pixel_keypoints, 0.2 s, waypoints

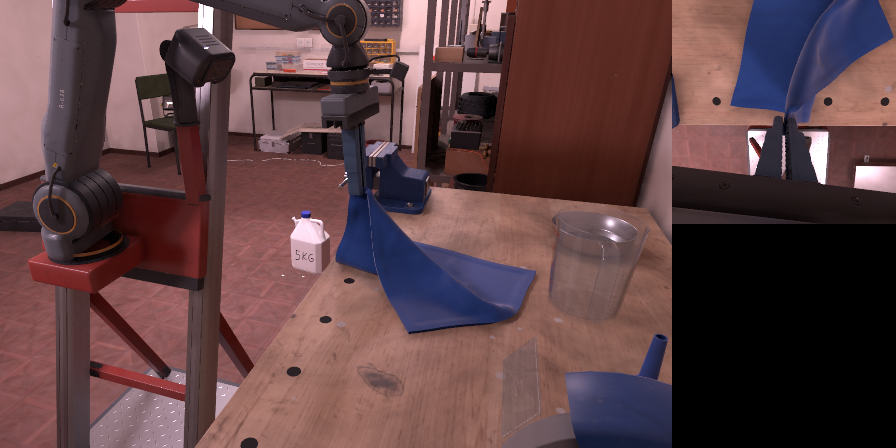R 38 -66 849, 9 91 40, -46 39 -80, 5. Camera 1301, -1 -92 -40

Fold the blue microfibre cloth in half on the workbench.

R522360551530451549523459545
